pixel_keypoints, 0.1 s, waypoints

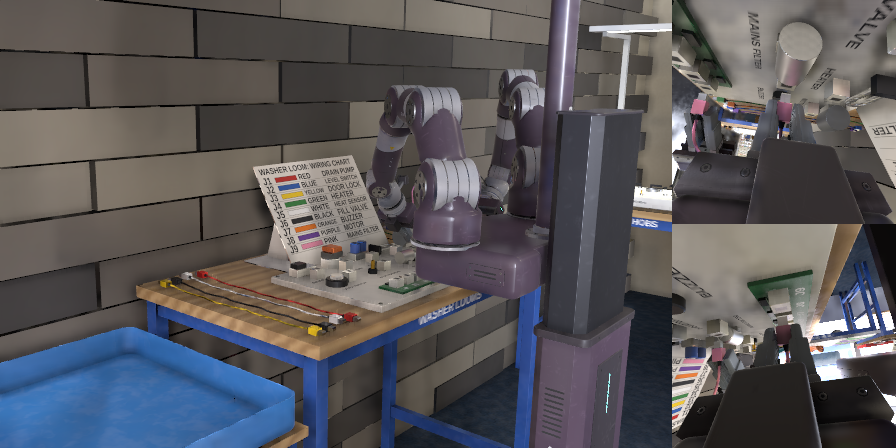R 357 37 1899, -47 79 -39, 76 14 -63, 17. L 206 33 1911, 44 61 66, -76 -14 63, 17. Base. Camera 479, 1 -98 -20

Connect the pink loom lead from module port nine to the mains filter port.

R649473501629525498635527504 L558482502571523499578524504 B500500500
